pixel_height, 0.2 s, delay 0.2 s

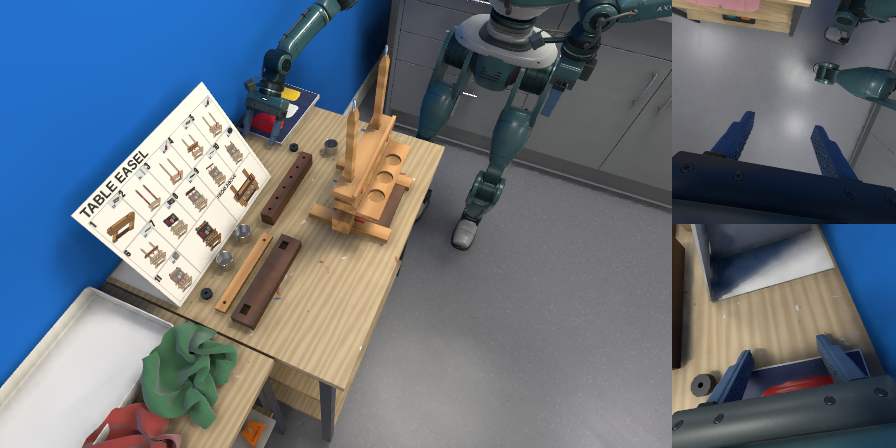R -207 901 933, -28 76 -58, -90 0 44, 77. L 498 657 805, 0 100 0, 49 1 87, 70. Base. Camera 921, 1 82 57, 100 -1 0

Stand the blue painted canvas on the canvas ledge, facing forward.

R259135019500500500500 L551100265500500500500 B500500500
